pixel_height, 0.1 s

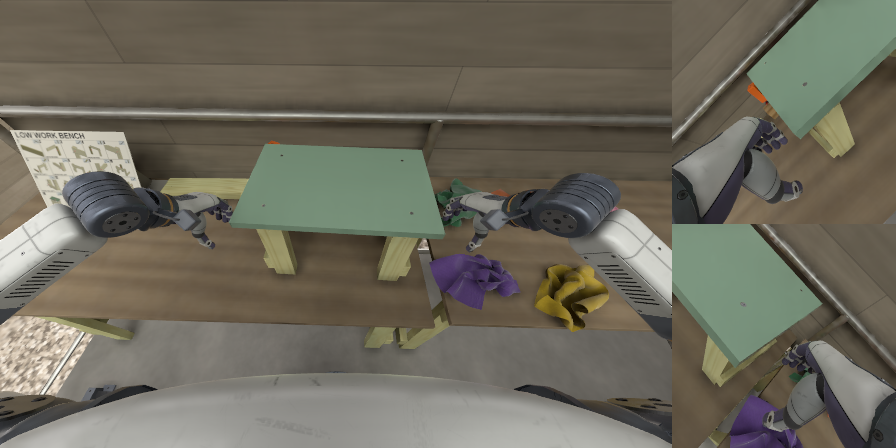R 292 430 317, -3 100 1, -25 -1 97, 79, tips 15 0 124, 21 92 125, 4 97 125, -13 97 122, -27 96 107. L -274 428 314, 2 100 0, -27 1 -96, 59, tips 15 -10 125, 21 -84 126, 4 -84 125, -13 -84 122, -27 -87 109. Base. Head 0 52. Camera 699, 0 79 62, 100 0 0

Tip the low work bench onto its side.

R458229270498502514487t500506499i500495500m500489500r500488500l500495502 L218228273497498486502t500501500i500499500m500499500r500499500l500499500 B500500500 E499500
